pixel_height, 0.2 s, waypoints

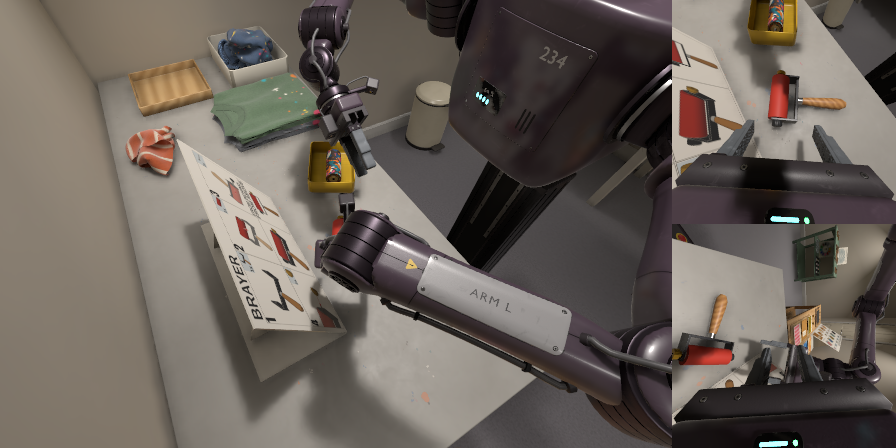R 61 423 442, 42 49 -76, 25 -87 -43, 35. L 30 550 329, 2 82 57, 100 1 -5, 84. Camera 669, 1 81 58, 100 -1 0

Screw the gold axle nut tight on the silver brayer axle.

done
